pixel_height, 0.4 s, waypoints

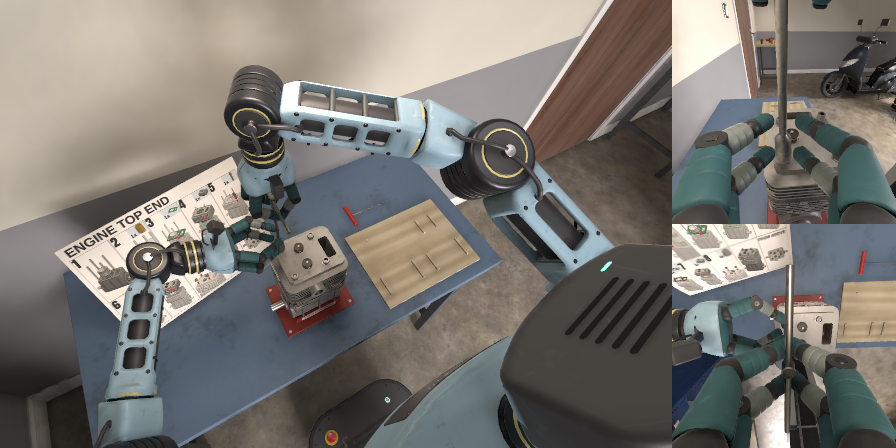R -83 508 353, -1 100 1, 89 0 46, 0, tips 19 1 126, 19 7 132, -19 8 133, -19 2 126. L -95 623 352, 88 26 40, 41 0 -91, 19, tips 18 18 131, 19 -17 131, -19 -17 131, -19 17 131. Base. Camera 923, 5 84 54, 100 -6 0

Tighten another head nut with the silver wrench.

R271207415500500500500t500530473i500450439m500450437r500540452 L246247303500500500520t500510500i500489500m500488500r500511500 B500500500
